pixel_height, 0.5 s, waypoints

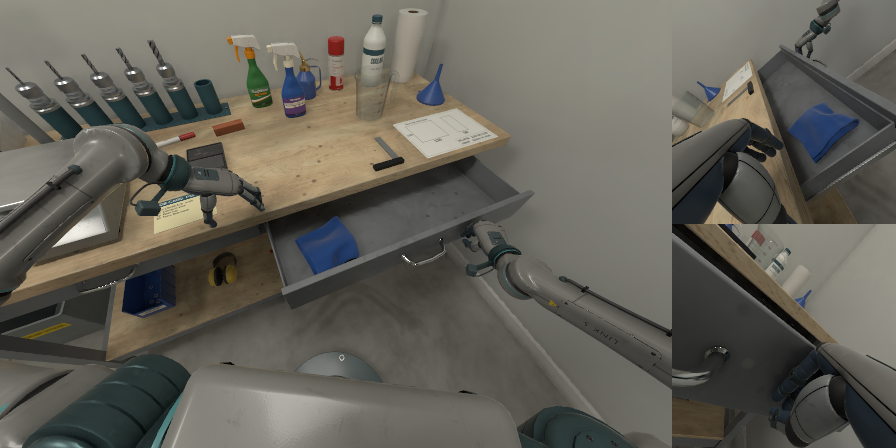R 389 572 365, 3 90 44, 5 -44 90, 2, tips 15 37 122, 21 55 121, 4 53 122, -12 58 119, -28 60 108. L -227 407 324, 0 100 0, -90 0 -44, 93, tips 15 8 122, 21 -101 120, 4 -103 123, -12 -104 120, -28 -100 99. Camera 610, 0 81 59, 100 0 0

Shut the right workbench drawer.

R440212033526495498505t500500500i501504502m500506501 L237213201500500500500t500500500i500501500m500500500r500500500l500500500
